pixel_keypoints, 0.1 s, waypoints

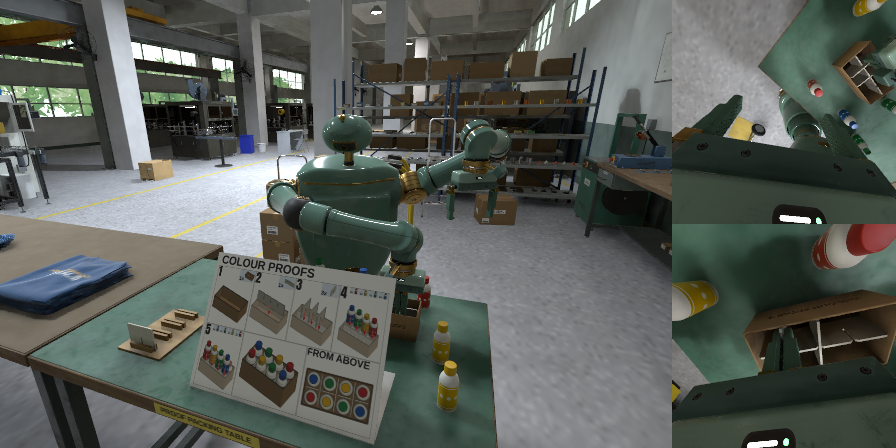R 171 233 930, 1 95 31, -94 -9 32, 2. L 377 -28 987, 1 95 31, -99 6 -15, 110. Base. Camera 1432, -1 -95 -31

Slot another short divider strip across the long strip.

R565569500569633499558630502 L637420501610486500653482500 B500500500
